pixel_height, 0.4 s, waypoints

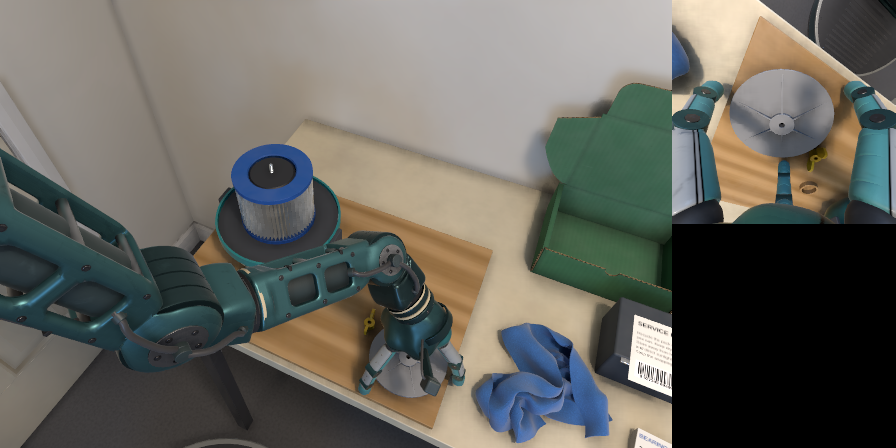R 106 717 314, 0 100 0, -91 0 42, 148, tips 0 -83 153, 72 41 153, -72 42 153. Base. Camera 747, -1 78 63, 100 1 0

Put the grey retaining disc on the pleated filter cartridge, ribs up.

R407355031500499500471t500515500i487493500m516491500 B500500500
